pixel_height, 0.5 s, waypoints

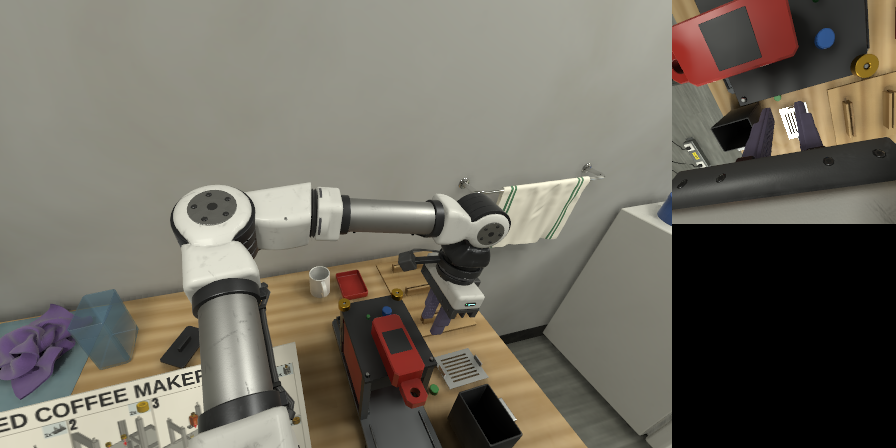R 182 467 359, -13 99 -3, -18 1 98, 26. Base. Camera 679, 0 57 82, 100 0 0

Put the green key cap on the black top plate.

R442365101493424513501 B500500500
